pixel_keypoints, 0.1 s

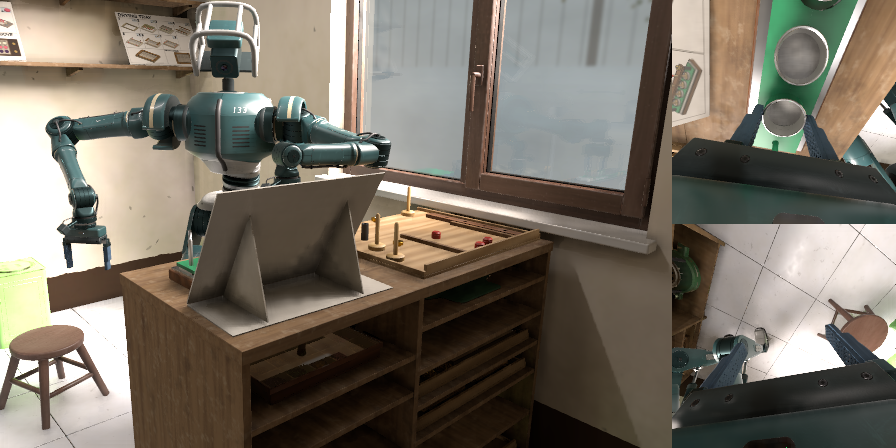R -757 124 1735, -2 97 25, -99 -4 9, 110. L -126 27 1486, -1 97 25, -69 -19 70, 56. Base. Camera 1244, 2 -97 -25

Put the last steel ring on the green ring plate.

R250503500 L451449500443513498459520502 B500500500
